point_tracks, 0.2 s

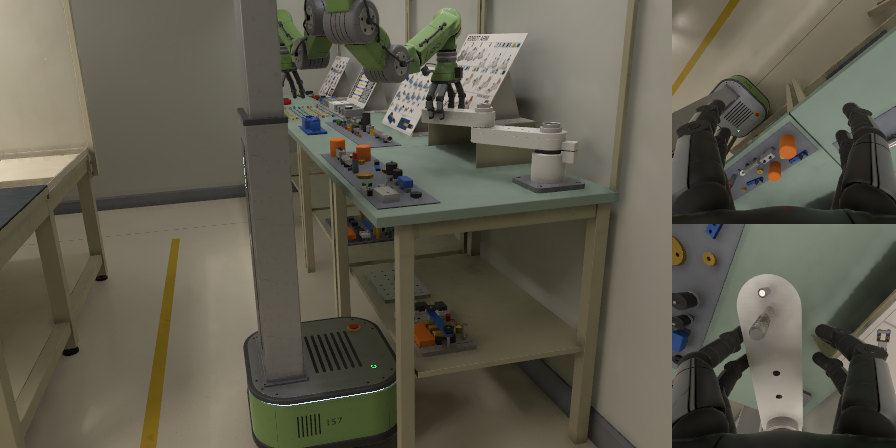R 331 -335 1789, 4 95 30, 70 -24 67, 74, tips 19 -47 147, 18 43 146, -18 43 146, -18 -46 146. L -177 -457 2138, 5 95 30, 52 -28 81, 126, tips 18 74 147, 18 -74 147, -18 -74 147, -18 74 147. Base. Camera 1196, -4 -95 -30
0: (445.4, 71.1, 1.752)
1: (435.6, 113.9, 1.757)
2: (453.6, 110.2, 1.820)
3: (0.019, -0.047, 0.147)
4: (0.018, 0.043, 0.146)
5: (-0.018, 0.043, 0.146)
6: (-0.018, -0.046, 0.146)
10: (283.6, 61.8, 2.102)
11: (297.6, 94.1, 2.197)
12: (273.9, 98.4, 2.079)
13: (0.018, 0.074, 0.147)
14: (0.018, -0.074, 0.147)
15: (-0.018, -0.074, 0.147)
16: (-0.018, 0.074, 0.147)
base: (0.000, 0.000, 0.000)

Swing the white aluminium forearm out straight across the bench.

0: (445.5, 71.1, 1.751)
1: (435.7, 113.9, 1.757)
2: (453.7, 110.3, 1.819)
3: (0.019, -0.045, 0.147)
4: (0.018, 0.044, 0.146)
5: (-0.018, 0.044, 0.146)
6: (-0.018, -0.045, 0.147)
10: (283.6, 61.7, 2.101)
11: (297.6, 94.0, 2.196)
12: (273.8, 98.4, 2.078)
